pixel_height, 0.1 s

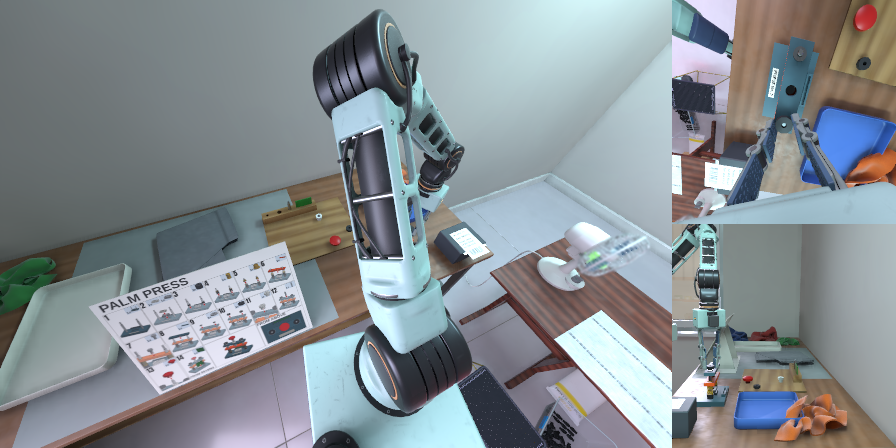R 252 588 467, -2 100 0, -77 -1 63, 28. Base. Camera 736, 0 78 63, 100 0 0

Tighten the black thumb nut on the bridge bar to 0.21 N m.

R410225149500501499472 B500500500
